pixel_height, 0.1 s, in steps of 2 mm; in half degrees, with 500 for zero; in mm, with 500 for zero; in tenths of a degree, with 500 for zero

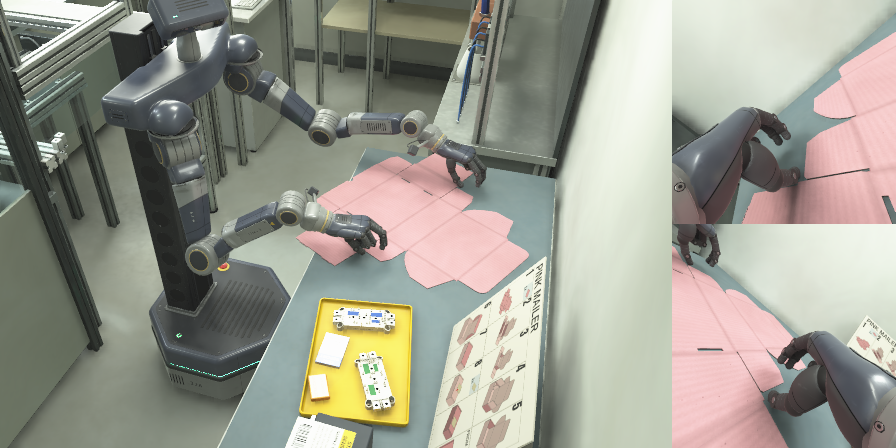R 92 1075 1195, 49 87 -5, 87 -50 -7, 41, tips 15 19 124, 24 75 125, 6 75 125, -10 40 66, -21 39 60. L 392 1076 1477, 39 89 -22, -78 45 43, 41, tips 15 -19 125, 24 -75 125, 6 -75 126, -10 -40 66, -22 -39 60. Base. Camera 1954, 0 64 77, 100 0 0

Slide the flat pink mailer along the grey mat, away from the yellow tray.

R370247437500500500501t500500500i500500500m500500500r500500500l500500500 L468184435500500500501t500501500i500500500m500500500r500500500l500500500
